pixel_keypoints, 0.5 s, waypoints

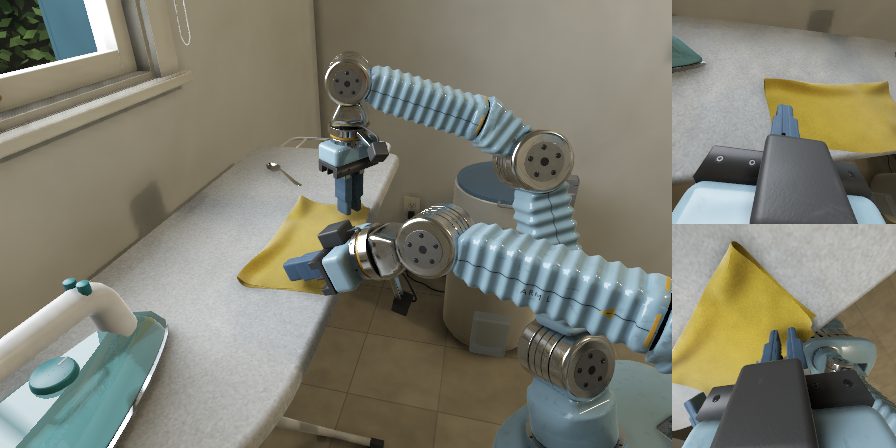R 24 -35 824, 2 86 52, 77 -34 54, 12. L -57 64 650, -76 21 62, 49 -45 75, 0. Camera 1279, -4 -87 -49

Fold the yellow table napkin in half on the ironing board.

R513387506506485505520476505 L530554510468569509460580509
